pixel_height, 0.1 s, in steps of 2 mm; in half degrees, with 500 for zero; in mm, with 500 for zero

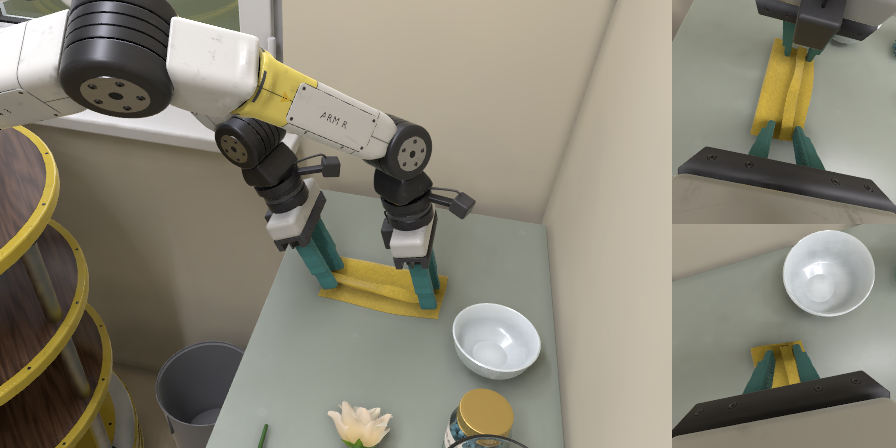R 171 676 645, 30 95 -8, -24 0 -97, 32. L 19 676 681, 45 89 -11, -24 0 -97, 32. Camera 1499, 3 65 76, 100 -4 0

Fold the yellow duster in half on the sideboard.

R427298411500500500500 L328277411500500500500
